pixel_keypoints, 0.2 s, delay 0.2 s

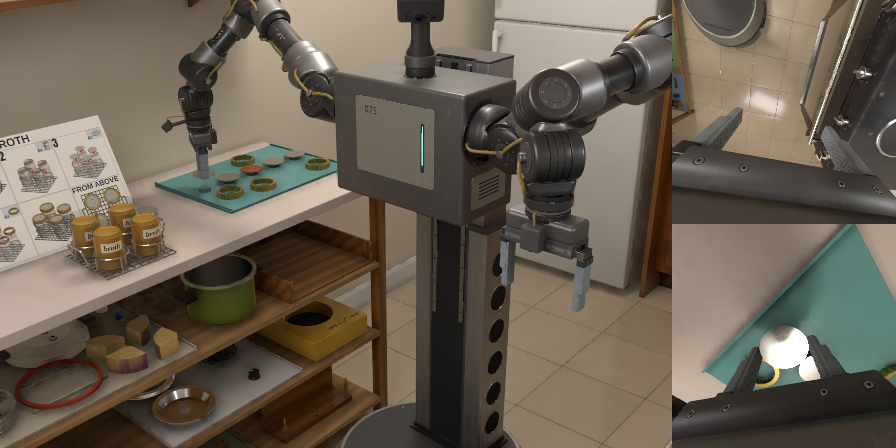R -369 -148 2240, 3 92 39, -30 -36 88, 64. L 308 97 1204, 4 92 39, 70 26 -66, 110. Base. Camera 801, -4 -92 -39

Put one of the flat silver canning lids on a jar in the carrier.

R363350498369418499365407496 L709484500 B500500500
